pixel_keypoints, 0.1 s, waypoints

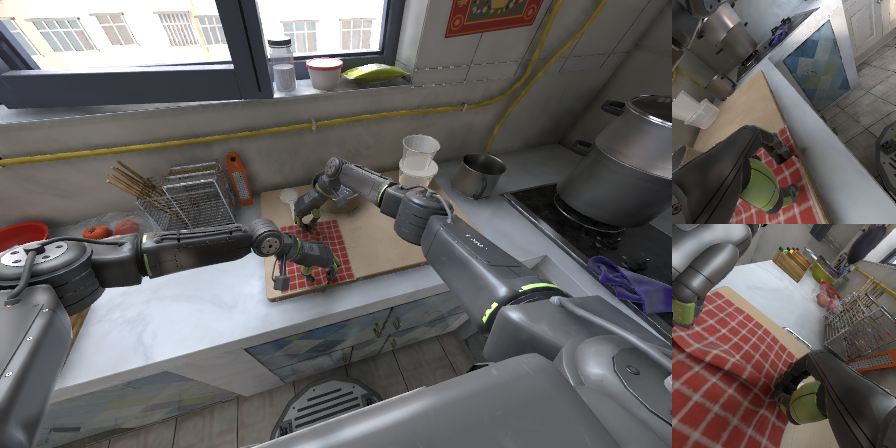R -90 10 752, -1 67 74, -97 18 -17, 0, tips 16 45 122, 22 57 125, 6 53 123, -10 43 56, -22 41 51. L -42 147 626, 2 66 75, -96 21 -16, 35, tips 15 -22 124, 24 -72 125, 6 -72 125, -10 -40 66, -22 -39 60. Base. Head -15 48. Camera 605, 0 -67 -74

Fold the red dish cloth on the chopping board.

R469464502475503501470505501t503526486i498485494m500488494r500500500l501499501 L481542504474582503496574504t500500500i500500500m500500500r500500500l500500500 B500501500 E495498
